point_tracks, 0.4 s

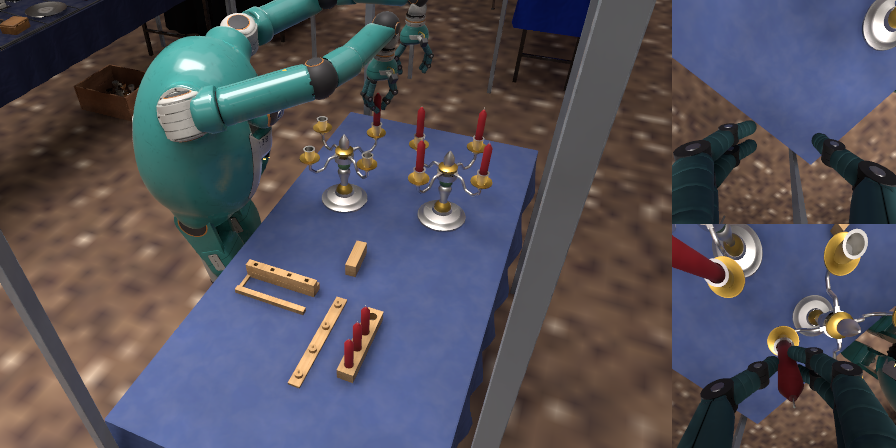R 124 -342 1648, -3 77 64, -91 24 -34, 10, tips 0 -13 145, 12 12 146, -12 16 146. L 244 -500 1831, 2 75 66, -97 18 -18, 60, tips 0 39 145, 12 -38 147, -12 -38 147. Base. Camera 1883, -2 -75 -66
0: (381.5, 65.7, 1.571)
1: (382.5, 104.0, 1.653)
2: (373.4, 105.7, 1.643)
3: (0.000, -0.013, 0.145)
4: (0.012, 0.012, 0.146)
5: (-0.012, 0.016, 0.146)
10: (413.5, 31.3, 1.752)
11: (399.0, 69.2, 1.824)
12: (422.4, 66.0, 1.838)
13: (0.000, 0.039, 0.145)
14: (0.012, -0.038, 0.147)
15: (-0.012, -0.038, 0.147)
base: (0.000, 0.000, 0.000)

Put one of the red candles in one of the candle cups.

0: (380.7, 69.0, 1.580)
1: (380.6, 107.4, 1.659)
2: (374.5, 108.6, 1.652)
3: (0.000, 0.004, 0.137)
4: (0.012, 0.002, 0.143)
5: (-0.012, 0.001, 0.140)
10: (413.5, 31.2, 1.752)
11: (398.9, 69.2, 1.823)
12: (422.4, 65.9, 1.838)
